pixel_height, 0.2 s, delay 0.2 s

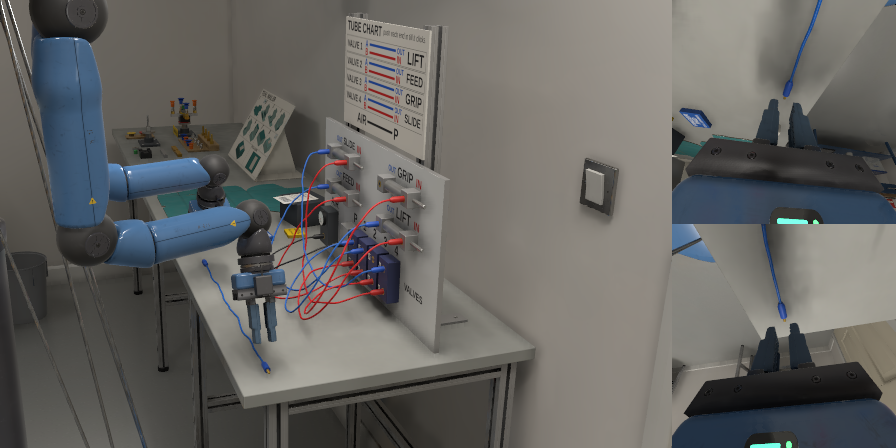R -123 667 1351, 13 93 -35, 94 0 35, 19. L -314 668 1881, -15 93 34, -92 0 -40, 18. Base. Camera 734, 1 31 95, 100 -2 0

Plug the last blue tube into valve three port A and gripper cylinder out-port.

R264337063500500500500 L206243062500500500500 B500500500
